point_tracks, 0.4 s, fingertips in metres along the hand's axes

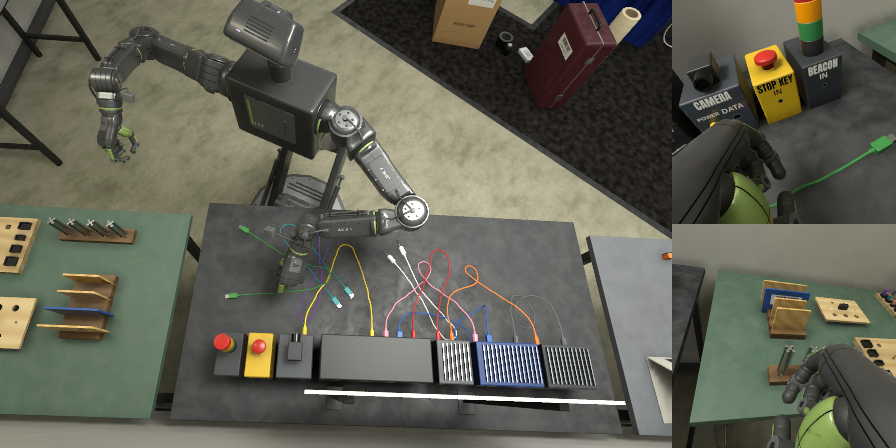R -625 -206 1173, 27 55 79, -48 79 -38, 4, tips 17 33 106, 18 61 108, 6 44 74, -10 40 66, -21 39 59. L -181 173 1199, -44 35 83, 1 -92 40, 4, tips 17 -33 106, 18 -61 108, 6 -43 74, -10 -40 66, -22 -39 59. Base. Camera 1258, 6 -40 -92
0: (101.8, 126.5, 1.078)
1: (134.0, 153.0, 1.177)
2: (128.6, 158.6, 1.168)
3 thumb: (0.017, 0.033, 0.106)
4 index: (0.018, 0.061, 0.108)
5 middle: (0.006, 0.044, 0.074)
6 ring: (-0.010, 0.040, 0.066)
7 little: (-0.021, 0.039, 0.059)
10: (290.3, 268.5, 1.099)
11: (277.5, 274.5, 1.203)
12: (277.0, 282.0, 1.194)
13 thumb: (0.017, -0.033, 0.106)
14 index: (0.018, -0.061, 0.108)
15 middle: (0.006, -0.043, 0.074)
16 ring: (-0.010, -0.040, 0.066)
17 little: (-0.022, -0.039, 0.059)
base: (0.000, 0.000, 0.000)

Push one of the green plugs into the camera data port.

0: (101.2, 126.4, 1.079)
1: (133.4, 152.9, 1.178)
2: (128.1, 158.5, 1.169)
6 ring: (-0.010, 0.040, 0.065)
10: (289.6, 268.2, 1.099)
11: (277.0, 274.2, 1.203)
12: (276.4, 281.7, 1.194)
17 little: (-0.021, -0.039, 0.059)
base: (0.009, -0.108, 0.073)
